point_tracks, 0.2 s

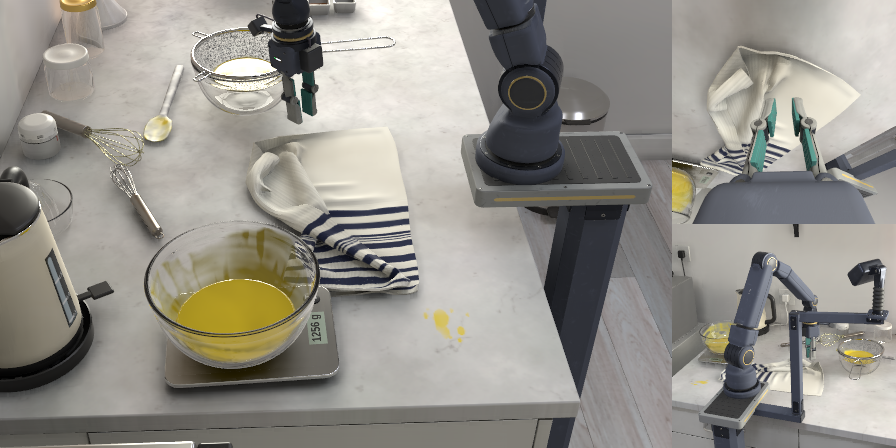R -56 -188 1519, 7 77 64, 71 -49 51, 20. Camera 879, 0 -79 -62
0: (293.6, 43.1, 1.442)
1: (291.8, 113.6, 1.508)
2: (309.7, 103.2, 1.529)

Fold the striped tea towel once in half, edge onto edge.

0: (280.9, 50.5, 1.438)
1: (277.2, 121.8, 1.501)
2: (293.0, 111.1, 1.526)
